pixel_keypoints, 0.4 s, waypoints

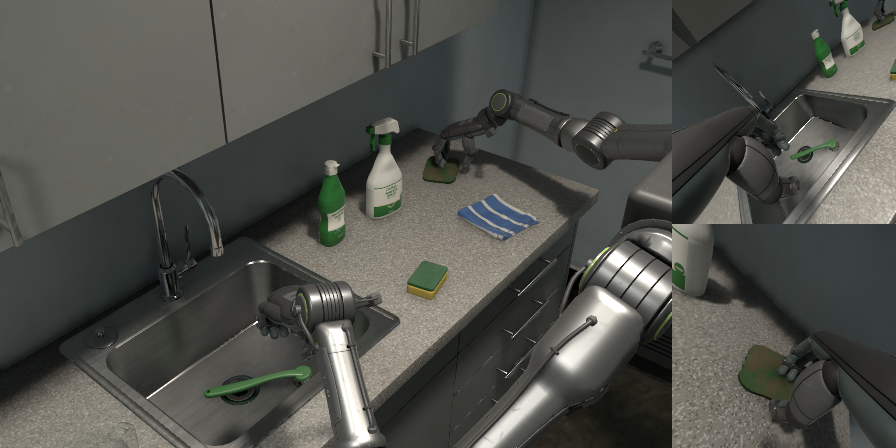R 334 -169 2099, -7 80 59, -90 -30 30, 40, tips 18 27 148, 25 85 149, 5 85 149, -15 85 145, -33 88 130. L -68 208 1310, -6 74 67, 47 62 -63, 44, tips 18 -25 148, 25 -86 149, 5 -86 149, -15 -87 145, -33 -90 130. Camera 1963, -2 -83 -55

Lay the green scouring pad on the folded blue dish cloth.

R621360502625420501603409502t500500500i500500500m500500501r500500500l500500500 L464604500471692498453651501m500500500r500500500l500500500
